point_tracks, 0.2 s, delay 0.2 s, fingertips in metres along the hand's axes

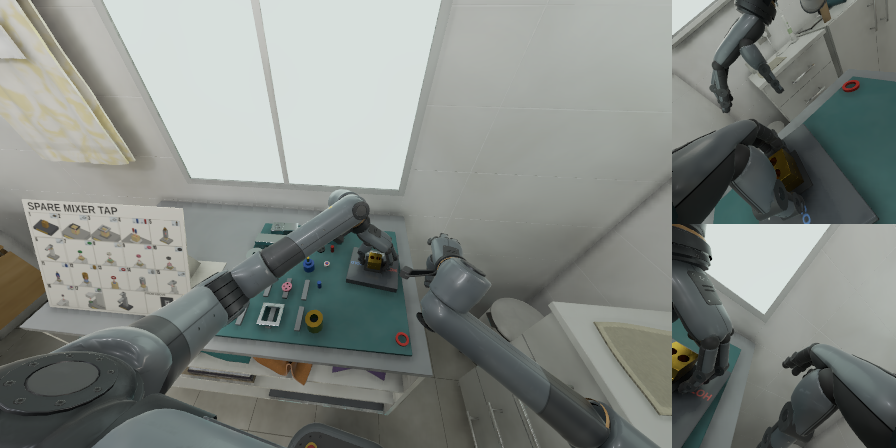R 258 103 605, 12 48 87, 34 -84 42, 96, tips 17 -13 122, 29 106 123, 6 107 125, -18 107 121. L 119 119 684, 0 75 66, -97 -15 18, 52, tips 17 -10 124, 26 -78 125, 6 -78 125, -14 -43 56. Base. Head 15 43. Camera 598, 0 -74 -68
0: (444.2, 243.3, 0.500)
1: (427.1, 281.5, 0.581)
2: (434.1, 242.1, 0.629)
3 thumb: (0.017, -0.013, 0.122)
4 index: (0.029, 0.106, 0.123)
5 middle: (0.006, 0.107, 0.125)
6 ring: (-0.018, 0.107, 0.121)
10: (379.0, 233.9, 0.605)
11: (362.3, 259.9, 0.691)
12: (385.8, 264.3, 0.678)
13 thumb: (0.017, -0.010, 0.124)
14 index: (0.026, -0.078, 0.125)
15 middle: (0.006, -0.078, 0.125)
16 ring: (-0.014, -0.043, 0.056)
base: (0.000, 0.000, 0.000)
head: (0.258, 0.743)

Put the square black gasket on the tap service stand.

0: (444.3, 243.1, 0.500)
1: (427.2, 281.4, 0.581)
2: (434.1, 242.0, 0.629)
4 index: (0.029, 0.106, 0.124)
10: (379.0, 233.6, 0.604)
11: (362.3, 259.7, 0.690)
12: (386.0, 264.0, 0.678)
13 thumb: (0.017, -0.009, 0.124)
14 index: (0.026, -0.079, 0.125)
15 middle: (0.006, -0.080, 0.125)
16 ring: (-0.013, -0.043, 0.056)
